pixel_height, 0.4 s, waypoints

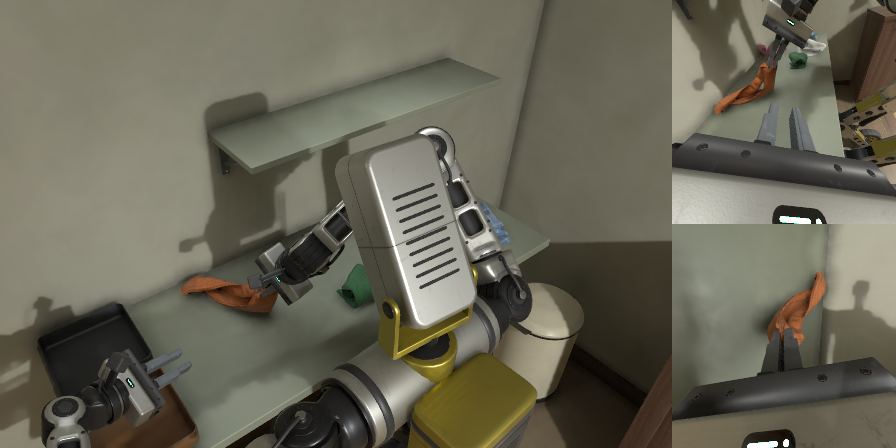R -149 798 833, -50 78 38, -61 -62 49, 4. L -277 776 625, 59 28 76, 65 40 -65, 17. Base. Camera 917, 0 60 80, 100 0 0

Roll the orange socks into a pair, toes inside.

R282306088491510489496 L178361141
